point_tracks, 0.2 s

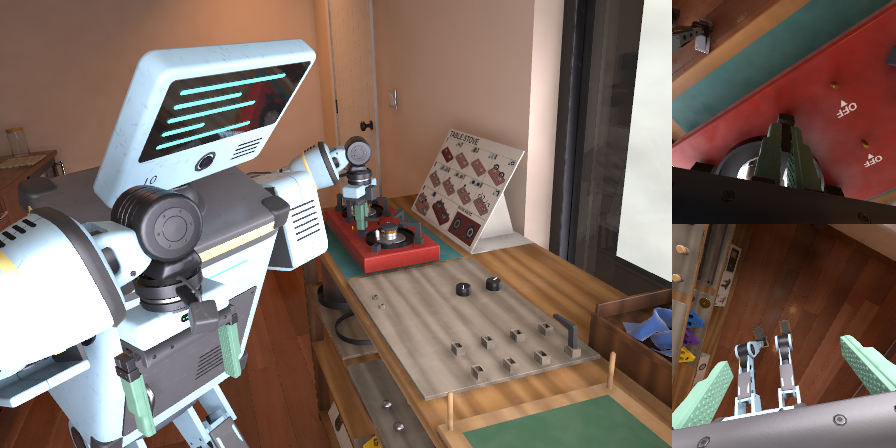R -166 193 601, 8 94 33, -62 31 -72, 110. L 73 1 1461, 7 94 34, 51 -33 80, 8. Base. Camera 1479, -8 -94 -33
0: (171.7, 298.3, 0.561)
1: (233.9, 363.1, 0.648)
2: (140.3, 424.5, 0.555)
10: (358.5, 181.8, 1.421)
11: (363.4, 221.7, 1.472)
12: (358.7, 224.9, 1.450)
base: (0.000, 0.000, 0.000)

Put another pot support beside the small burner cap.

0: (171.5, 298.3, 0.561)
1: (233.8, 363.1, 0.648)
2: (140.2, 424.5, 0.555)
10: (358.8, 181.8, 1.420)
11: (364.9, 220.9, 1.477)
12: (357.9, 225.8, 1.444)
